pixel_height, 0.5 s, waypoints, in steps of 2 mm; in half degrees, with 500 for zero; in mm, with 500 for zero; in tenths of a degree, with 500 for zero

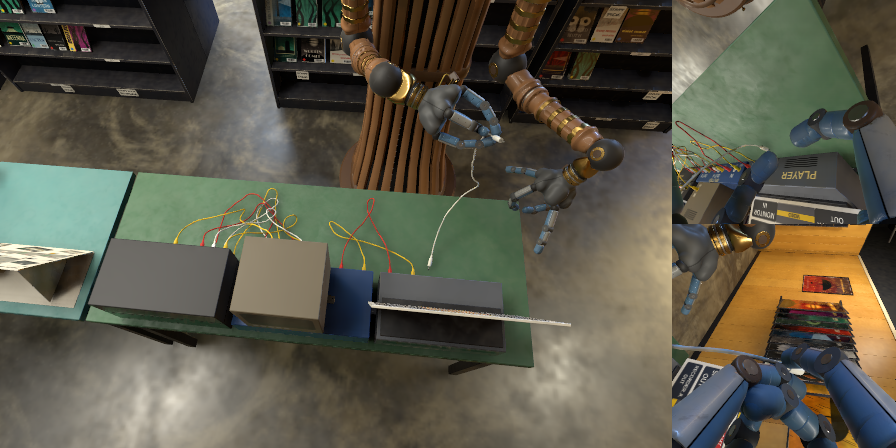R 341 781 579, 85 12 -51, -27 -74 -62, 0, tips 0 16 152, 10 0 178, 0 -24 111, -11 0 179. L 535 1132 556, -47 88 -12, 88 47 2, 25, tips 0 22 162, 146 0 157, 0 -22 162, -145 0 158. Base. Camera 2061, -2 91 41, 100 3 0

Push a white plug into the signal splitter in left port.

R503113681490497496500t500503497i485499490m500498502r515500491 L518209465500500500499t500500500i500500501m500500500r500500501
